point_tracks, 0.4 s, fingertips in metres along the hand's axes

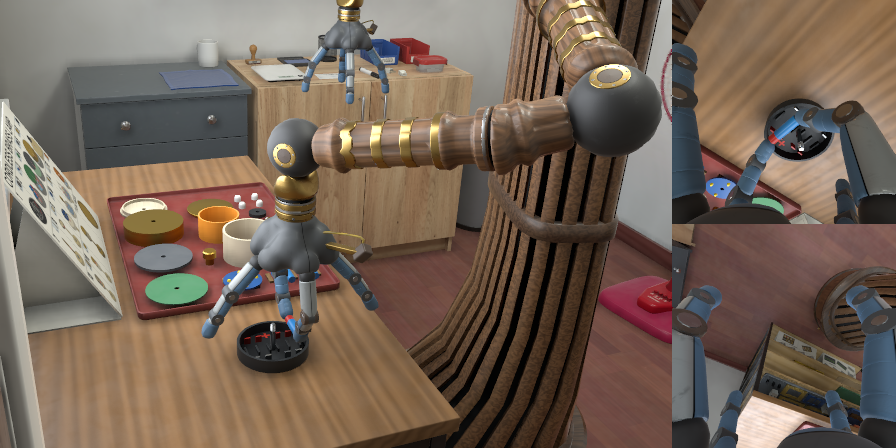R 27 -375 2049, -4 91 42, 9 42 -90, 195, tips 0 -110 179, 109 0 179, 0 109 179, -109 0 179. L -67 149 1166, -4 91 42, 36 41 -84, 46, tips 0 34 178, 132 0 168, 0 -32 178, -131 0 168. Base. Camera 681, 4 -91 -42
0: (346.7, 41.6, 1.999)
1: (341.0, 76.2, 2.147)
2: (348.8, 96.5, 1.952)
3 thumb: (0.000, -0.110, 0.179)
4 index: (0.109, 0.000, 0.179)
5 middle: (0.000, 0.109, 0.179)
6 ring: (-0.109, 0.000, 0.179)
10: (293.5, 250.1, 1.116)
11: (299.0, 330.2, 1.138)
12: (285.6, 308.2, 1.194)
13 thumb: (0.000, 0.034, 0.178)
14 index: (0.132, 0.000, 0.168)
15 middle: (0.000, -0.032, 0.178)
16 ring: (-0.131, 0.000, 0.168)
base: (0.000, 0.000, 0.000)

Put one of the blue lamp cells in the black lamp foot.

0: (346.6, 41.6, 1.999)
1: (341.0, 76.2, 2.147)
2: (348.8, 96.5, 1.952)
10: (293.8, 256.4, 1.121)
11: (299.4, 336.3, 1.143)
12: (285.5, 313.6, 1.200)
13 thumb: (0.000, 0.035, 0.178)
14 index: (0.133, 0.000, 0.168)
15 middle: (0.000, -0.033, 0.178)
